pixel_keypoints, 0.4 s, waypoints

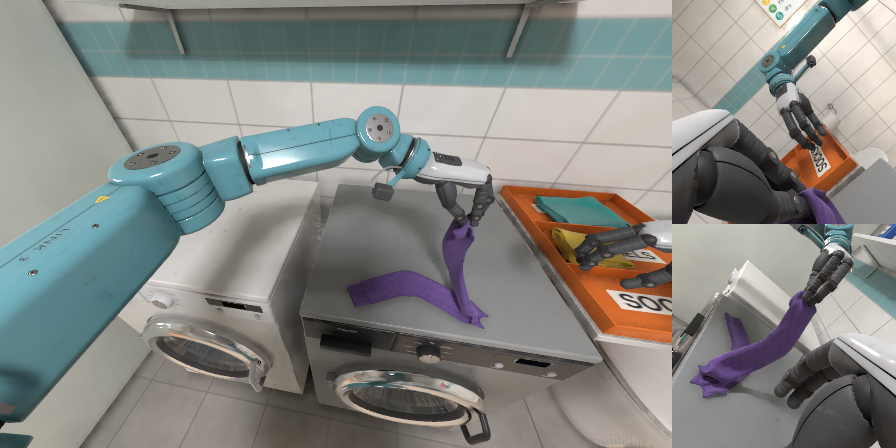R 457 81 375, -23 66 71, -86 -47 16, 52, tips 15 13 124, 21 81 125, 4 81 125. L 233 -10 391, 46 73 51, -87 26 41, 0, tips 16 -40 125, 21 -51 126, 7 -50 125. Base. Head 9 40. Camera 469, 0 -76 -65

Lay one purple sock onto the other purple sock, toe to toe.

R864500500791586501750555499t500500500i500500500m500500500 L547487722554550706566546713t503463481i497524488m498510494 E500500
